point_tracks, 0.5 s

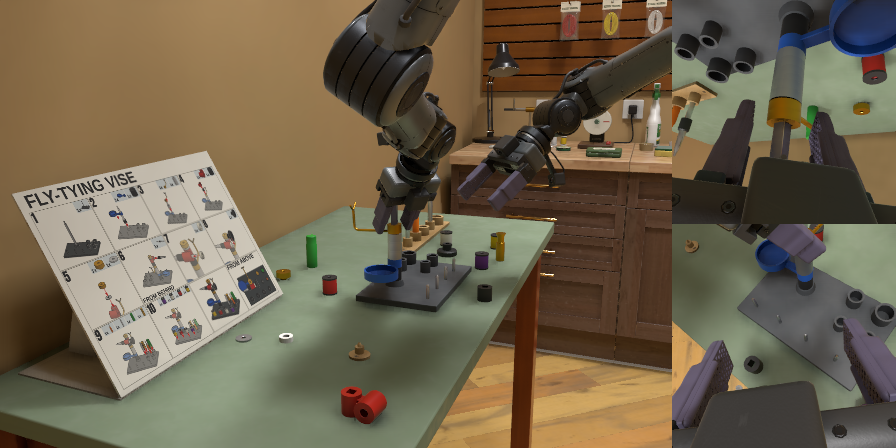R 265 -51 1210, -70 70 -10, -35 -22 91, 94. L 104 -3 1205, -21 67 71, -91 12 -39, 48. Base. Camera 424, -3 -97 -24
0: (524.0, 149.6, 1.222)
1: (497.5, 200.7, 1.158)
2: (463.5, 189.6, 1.262)
10: (411.5, 173.8, 1.120)
11: (375.6, 223.7, 1.192)
12: (408.1, 219.3, 1.218)
base: (0.000, 0.000, 0.000)

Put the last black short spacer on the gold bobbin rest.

0: (523.1, 152.3, 1.217)
1: (491.7, 203.5, 1.173)
2: (469.6, 196.2, 1.240)
10: (418.6, 157.3, 1.092)
11: (381.4, 209.5, 1.164)
12: (414.6, 205.2, 1.190)
